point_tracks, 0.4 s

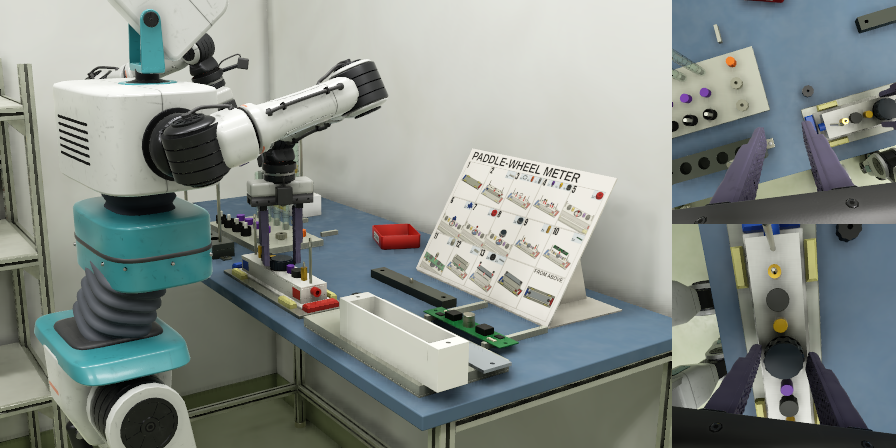R -113 71 1707, 1 97 24, 95 -8 29, 54. L -219 -149 1851, 31 88 36, 40 22 -89, 44. Base. Camera 550, -1 -97 -24
0: (279.2, 200.8, 1.678)
1: (263.1, 258.7, 1.696)
2: (297.7, 255.5, 1.718)
10: (218.7, 107.4, 1.808)
11: (242.0, 159.1, 1.822)
12: (233.8, 154.9, 1.879)
base: (0.000, 0.000, 0.000)

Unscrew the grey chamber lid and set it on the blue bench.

0: (279.2, 200.8, 1.677)
1: (267.5, 255.6, 1.718)
2: (293.7, 258.7, 1.694)
10: (218.7, 107.2, 1.808)
11: (242.0, 158.9, 1.822)
12: (233.8, 154.7, 1.879)
